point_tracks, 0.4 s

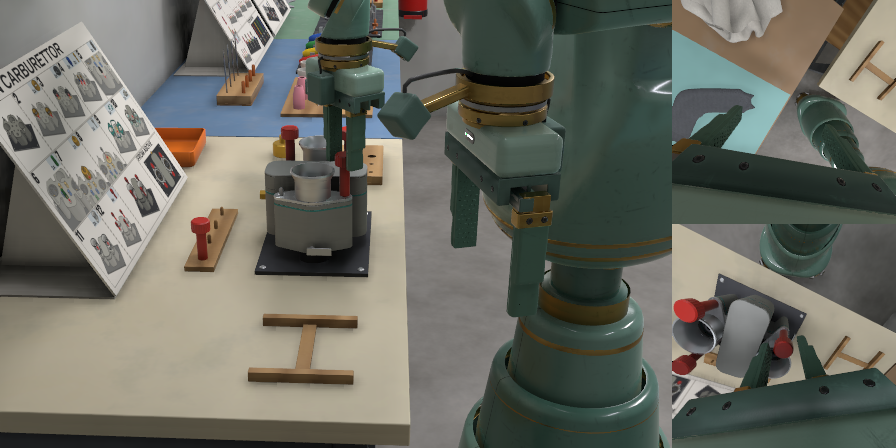R 11 -88 1136, 1 92 40, 56 33 -76, 36. L 122 31 690, 1 92 40, -22 -39 89, 110. Base. Camera 529, -1 -92 -40
0: (342.7, 63.0, 1.088)
1: (331.2, 149.1, 1.157)
2: (355.8, 160.8, 1.114)
10: (500.9, 115.1, 0.642)
11: (461.2, 229.5, 0.748)
12: (524.3, 301.5, 0.632)
base: (0.000, 0.000, 0.000)

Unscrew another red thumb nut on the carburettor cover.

0: (342.8, 63.0, 1.087)
1: (348.7, 148.0, 1.161)
2: (337.3, 162.0, 1.111)
10: (500.8, 115.3, 0.642)
11: (461.1, 229.7, 0.748)
12: (524.2, 301.7, 0.632)
